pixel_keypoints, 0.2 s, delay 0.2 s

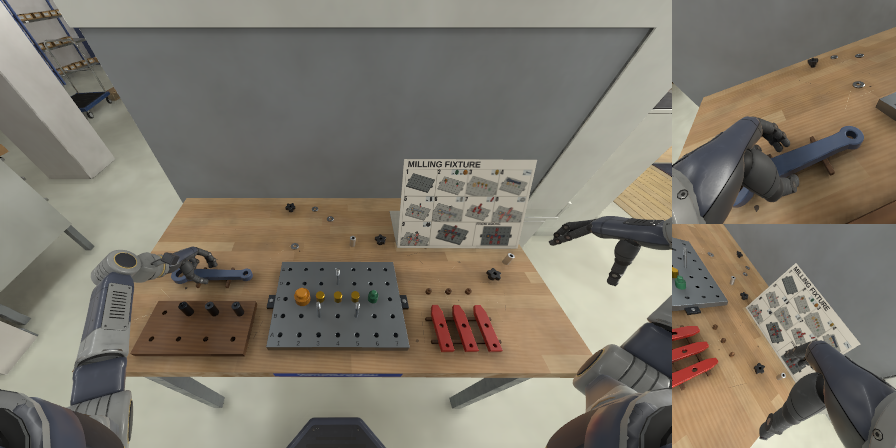R 539 76 535, 0 70 72, -43 -65 63, 96, tips 15 -12 123, 21 106 124, 4 106 125, -13 107 122, -28 104 102. L -395 149 757, 38 64 66, 0 72 -70, 43, tips 15 -18 124, 24 -76 125, 7 -76 125, -10 -40 66, -21 -39 59. Base. Head 0 46. Camera 1531, 0 -70 -72

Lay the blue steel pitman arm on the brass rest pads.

R791492500t500500500i500500500m500500500r500500500l500500500 L342539509368588505377558512t500500500i500500500m500500500r500500500l500500500 B500500500
